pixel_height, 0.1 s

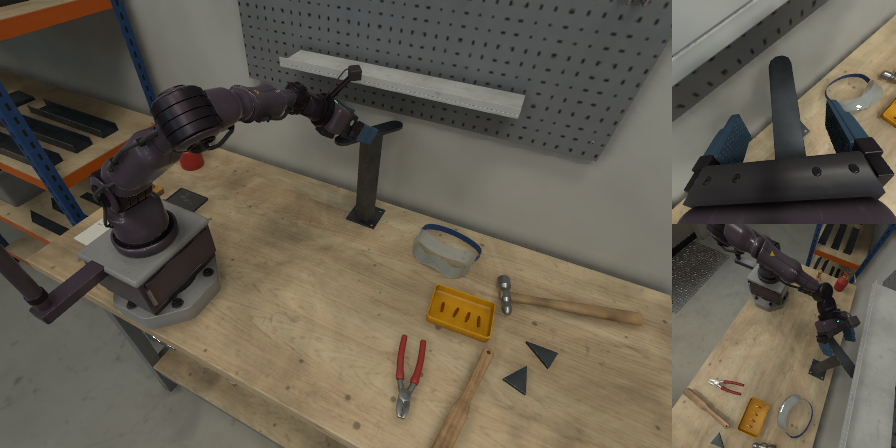R 55 439 777, 74 54 40, 47 0 -88, 94. Camera 753, 1 70 71, 100 -1 0

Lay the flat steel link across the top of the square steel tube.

R343119335
